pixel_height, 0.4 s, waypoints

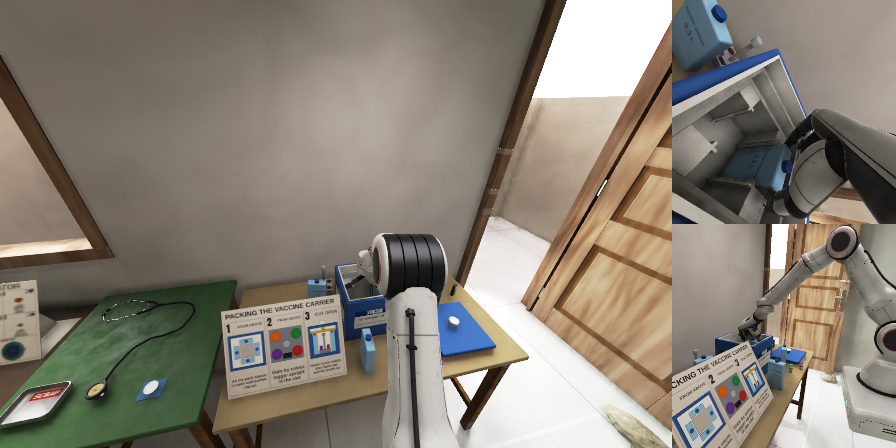R 198 713 766, 49 87 10, -20 0 98, 56, tips 21 14 177, 22 119 178, 9 64 89, -14 61 80, -31 59 72. Base. Camera 900, 0 47 88, 100 0 0

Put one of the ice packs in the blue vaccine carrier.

R379285175500499501484t501512500i501488500m500500500r500500500l501500500
